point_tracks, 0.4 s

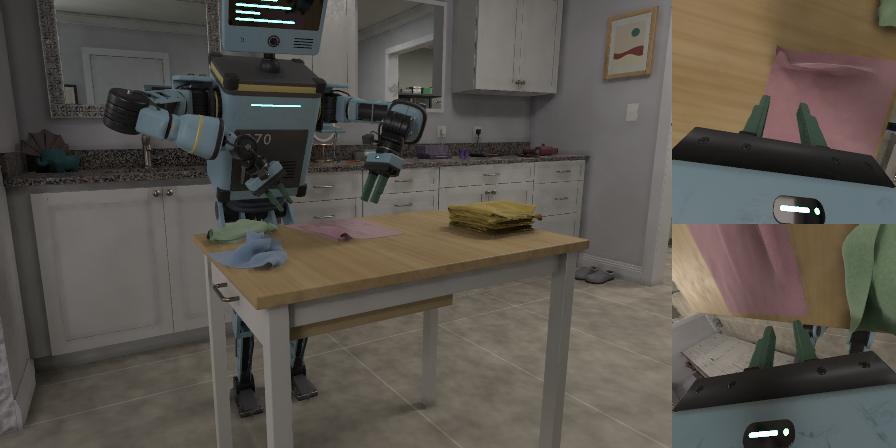R -156 -61 1367, 52 75 41, -72 64 -27, 26. L 92 -71 1213, -36 93 -3, -47 -15 87, 39. Base. Camera 1017, -1 -98 -18
0: (260.2, 171.2, 1.318)
1: (289.2, 197.9, 1.373)
2: (277.8, 207.5, 1.361)
10: (385.2, 155.1, 1.217)
11: (363.5, 195.5, 1.238)
12: (375.1, 197.6, 1.187)
base: (0.000, 0.000, 0.000)

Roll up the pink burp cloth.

0: (260.2, 171.2, 1.318)
1: (289.1, 198.0, 1.373)
2: (277.8, 207.6, 1.361)
10: (398.7, 159.1, 1.245)
11: (371.2, 195.1, 1.259)
12: (384.2, 197.5, 1.203)
